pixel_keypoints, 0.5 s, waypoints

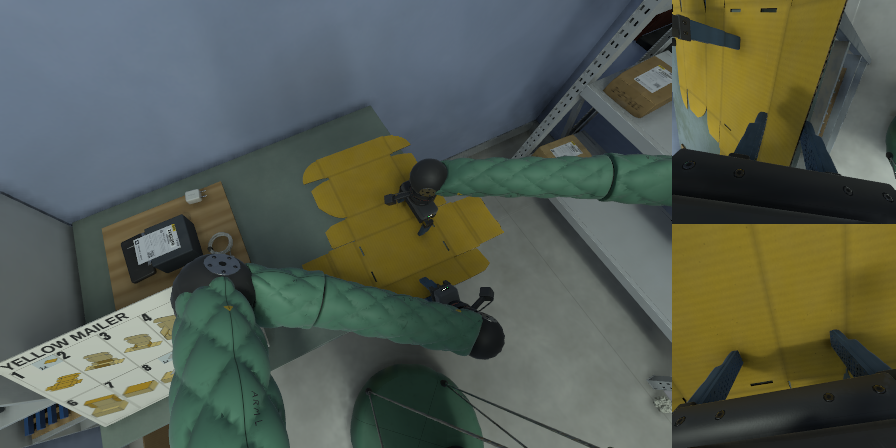R 224 -26 916, 3 40 91, -42 -82 38, 109. L 239 172 806, -22 -23 95, 32 90 29, 42. Base. Camera 1655, -3 -39 -92

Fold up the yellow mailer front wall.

R583459506586516505563460507 L614604465590592470585563478 B500500500
